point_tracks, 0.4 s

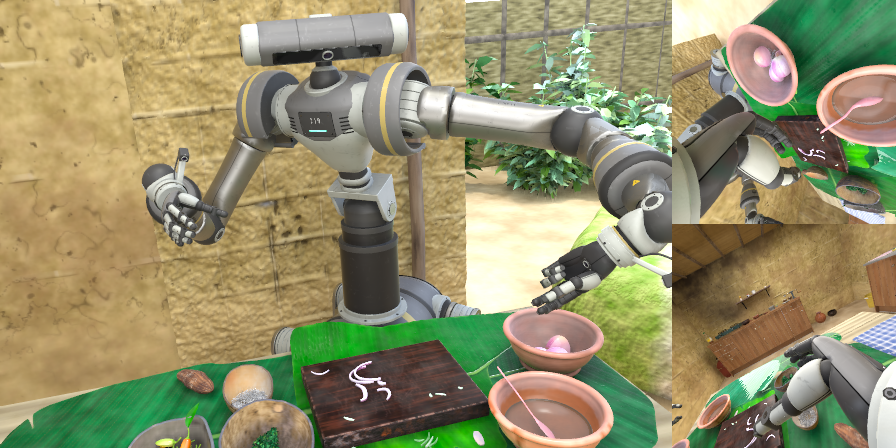R -228 -6 939, 90 37 -24, -35 27 -90, 81, tips 13 -10 103, 18 89 104, 3 89 105, -11 90 102, -24 88 86. L 316 117 798, -88 44 -16, -4 -41 -91, 26, tips 12 -20 105, 20 -59 106, 5 -59 105, -9 -34 56, -18 -33 50. Camera 569, -8 -95 -31
0: (151.6, 195.5, 0.968)
1: (222.0, 212.6, 0.984)
2: (189.5, 227.6, 0.894)
3: (0.013, -0.010, 0.103)
4: (0.018, 0.089, 0.104)
5: (0.003, 0.089, 0.105)
6: (-0.011, 0.090, 0.102)
7: (-0.024, 0.088, 0.086)
10: (608.3, 264.5, 0.817)
11: (549.4, 296.1, 0.777)
12: (539.5, 304.5, 0.819)
13: (0.012, -0.020, 0.105)
14: (0.020, -0.059, 0.106)
15: (0.005, -0.059, 0.105)
16: (-0.009, -0.034, 0.056)
17: (-0.018, -0.033, 0.050)

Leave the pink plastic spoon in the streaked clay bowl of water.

0: (151.6, 195.5, 0.968)
1: (221.9, 212.7, 0.984)
2: (189.5, 227.7, 0.894)
10: (616.9, 238.6, 0.806)
11: (557.4, 269.1, 0.766)
12: (547.0, 279.0, 0.809)
